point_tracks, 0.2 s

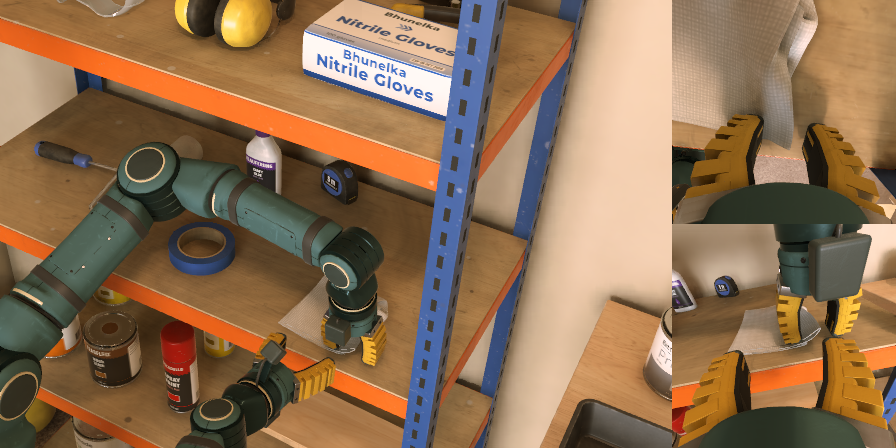R -49 195 1378, 54 -40 75, 84 37 -40, 62. L 27 183 1421, 3 69 72, 87 33 -35, 39. Camera 2006, 4 -78 -63
0: (252.4, 399.7, 1.288)
1: (279.0, 344.0, 1.394)
2: (324.9, 367.8, 1.361)
10: (351.7, 293.2, 1.334)
11: (370.0, 351.4, 1.410)
12: (335.9, 336.7, 1.431)

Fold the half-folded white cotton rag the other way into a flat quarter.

0: (252.5, 399.7, 1.288)
1: (279.4, 344.2, 1.394)
2: (324.4, 367.5, 1.362)
10: (350.3, 294.6, 1.338)
11: (360.9, 349.2, 1.418)
12: (342.5, 341.3, 1.430)
